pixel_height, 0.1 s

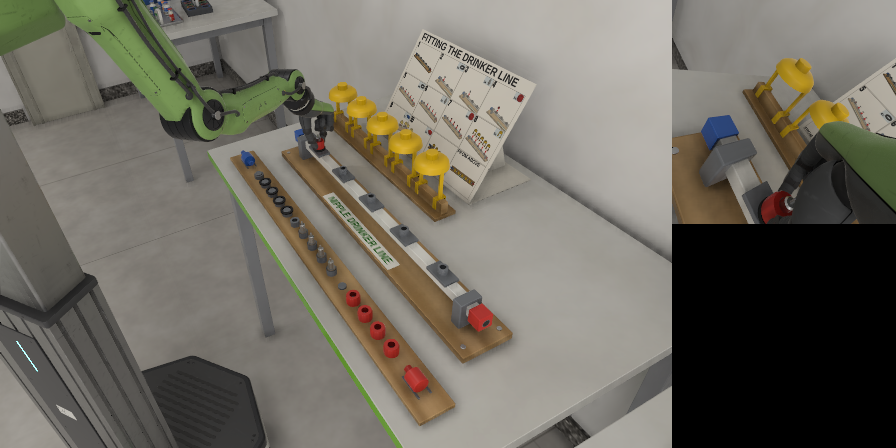R -89 687 1173, 5 100 -4, 53 1 85, 10, tips 14 30 124, 15 64 125, 6 45 62, -11 43 55. Base. Camera 786, -4 63 77, 100 7 0

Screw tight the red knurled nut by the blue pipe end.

R318140099506513508490t506540481i507463480m500500500r500500500 B500500500
